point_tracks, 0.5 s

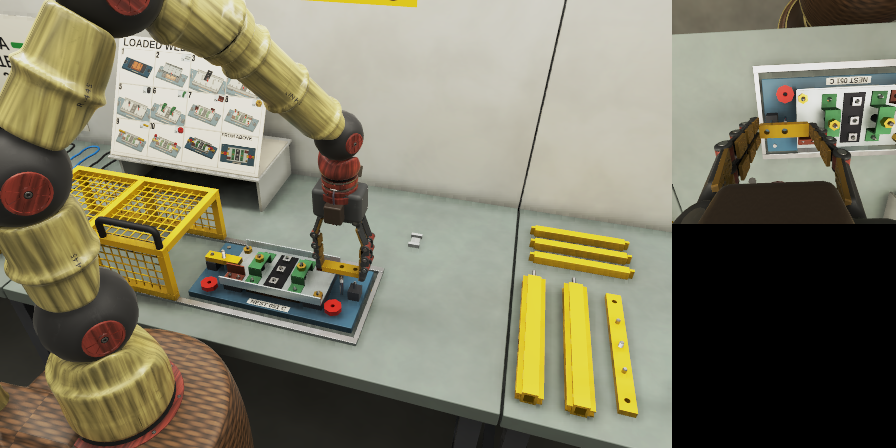R 12 76 1037, 3 80 60, -95 -17 26, 77. Camera 1603, -2 -80 -60
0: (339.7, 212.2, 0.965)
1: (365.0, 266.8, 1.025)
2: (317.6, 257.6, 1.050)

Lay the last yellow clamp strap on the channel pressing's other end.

0: (339.4, 227.0, 0.989)
1: (362.1, 279.2, 1.050)
2: (319.8, 270.7, 1.073)
